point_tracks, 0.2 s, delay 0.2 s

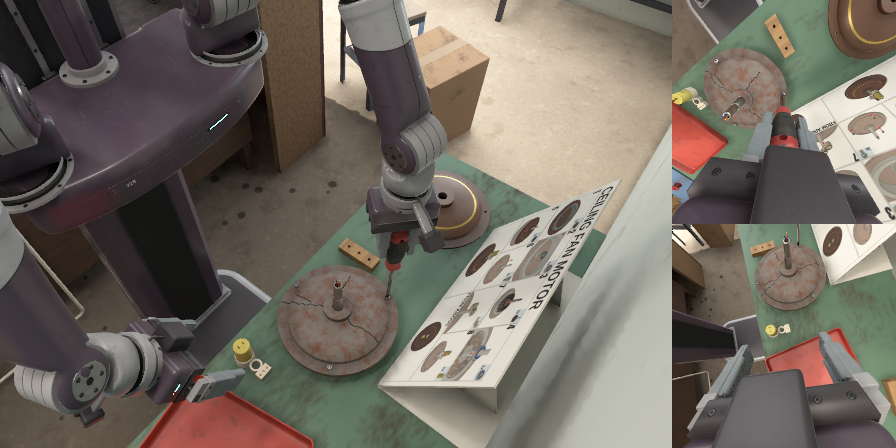R -173 176 692, 39 15 91, 73 54 -41, 94. L 94 34 806, -1 60 80, 99 -11 9, 33. Base. Camera 865, 0 -60 -80
0: (142.3, 361.3, 0.583)
1: (181.7, 326.7, 0.715)
2: (235.0, 381.2, 0.668)
10: (403.1, 196.2, 0.710)
11: (410.9, 242.7, 0.809)
12: (378.0, 246.7, 0.804)
base: (0.000, 0.000, 0.000)

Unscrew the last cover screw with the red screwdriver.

0: (142.1, 361.5, 0.583)
1: (181.6, 326.9, 0.715)
2: (234.9, 381.4, 0.668)
10: (401.7, 193.1, 0.705)
11: (407.2, 240.8, 0.803)
12: (380.2, 244.5, 0.799)
